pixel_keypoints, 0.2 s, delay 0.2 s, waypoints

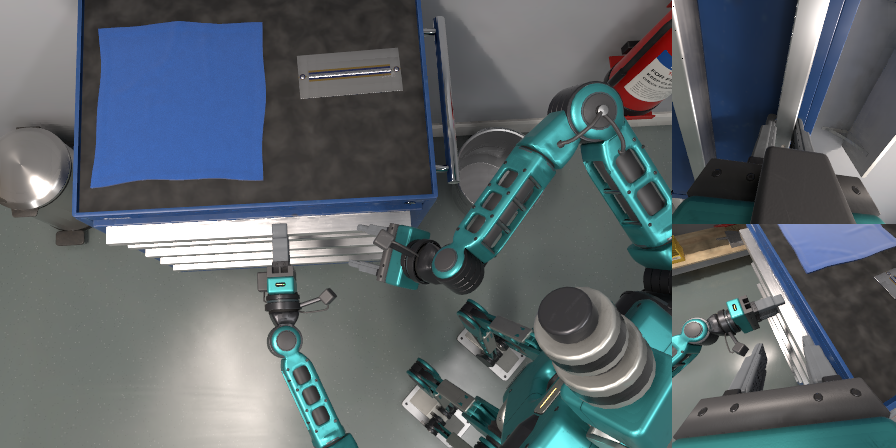R 46 40 1076, -63 -13 76, 24 -97 3, 51. L -107 14 1207, -5 -98 20, 0 -20 -98, 24. Camera 1284, 0 -20 -98

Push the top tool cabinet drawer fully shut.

R577550501522563500532503500 L446592499443498509444502490
